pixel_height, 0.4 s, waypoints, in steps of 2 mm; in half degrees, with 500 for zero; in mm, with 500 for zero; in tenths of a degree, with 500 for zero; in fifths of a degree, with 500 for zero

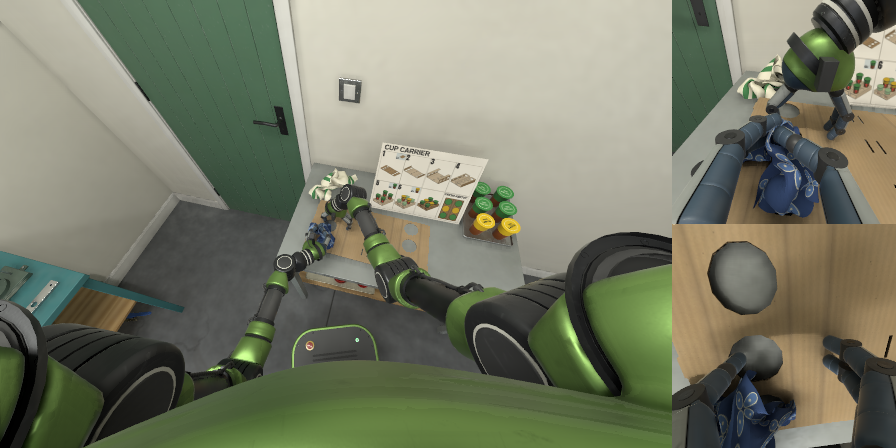R 6 873 505, 6 100 -1, 97 -6 -24, 84, tips 0 -51 146, 12 50 147, -12 50 147. L -55 809 441, 23 31 92, 97 0 -24, 0, tips 0 -3 143, 12 -11 150, -12 -26 145. Base. Head -6 60. Camera 1684, 0 87 50, 100 0 0

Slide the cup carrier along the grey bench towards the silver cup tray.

R336226394500500500501t500500500i500500500m500500500 L320228437515499496500t500492497i500522491m500488502 B500500500 E499500
